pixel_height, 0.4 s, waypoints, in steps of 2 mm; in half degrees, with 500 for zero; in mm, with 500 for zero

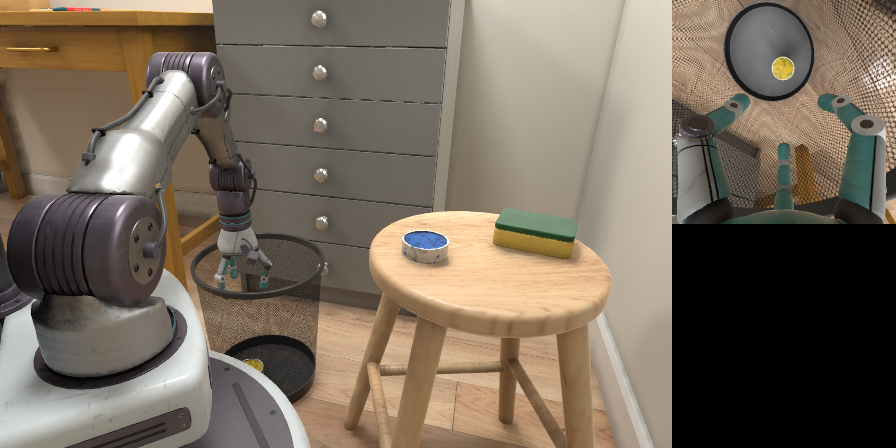R -190 482 822, 0 100 0, -100 0 1, 74, tips 0 -44 123, 38 22 123, -38 22 123. Camera 719, 0 39 92, 100 0 0

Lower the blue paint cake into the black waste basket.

R239216192499508500501t500500500i500500500m499501500
